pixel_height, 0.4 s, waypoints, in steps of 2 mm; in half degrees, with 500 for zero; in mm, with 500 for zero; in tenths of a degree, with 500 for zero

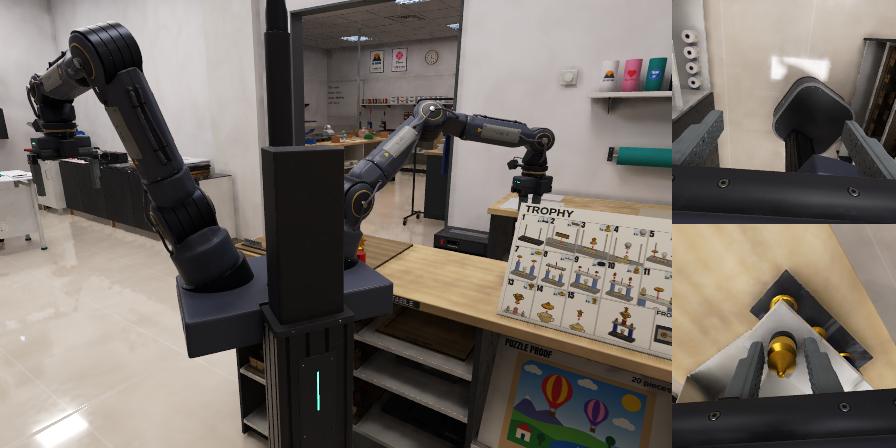R 566 302 1165, -1 100 0, 92 1 40, 37. L -643 177 972, 0 100 0, 58 0 81, 110. Base. Camera 1361, 0 27 96, 100 0 0

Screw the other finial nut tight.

R527216529500495500463 L069186592 B500500500
